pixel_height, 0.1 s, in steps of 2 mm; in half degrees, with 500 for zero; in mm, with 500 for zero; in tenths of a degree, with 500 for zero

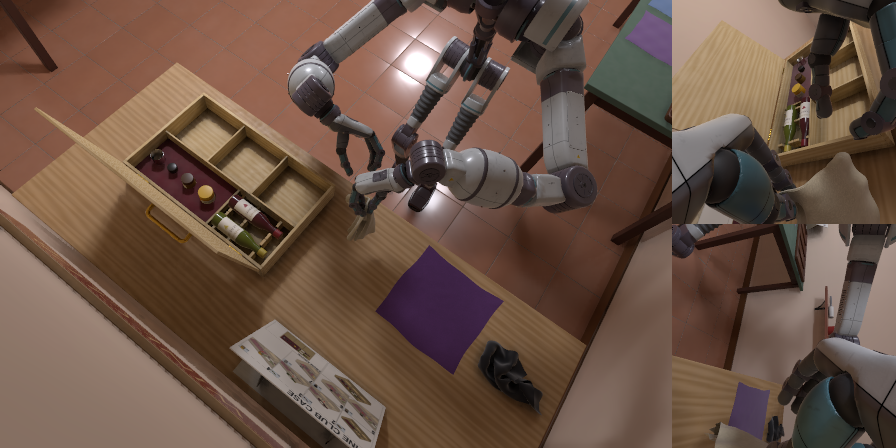R 160 1107 667, 19 65 -74, 97 0 25, 45, tips 21 25 153, 29 91 154, 6 90 154. L 175 1113 540, -3 97 -24, 99 1 -11, 0, tips 21 -47 155, 30 -66 156, 5 -64 155. Base. Camera 2197, 7 91 40, 100 -8 0

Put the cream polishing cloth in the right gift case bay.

R361169544500500500501t500499500i500500500m500500500 L365206542500514500500t502482494i499513495m501504498 B500500500
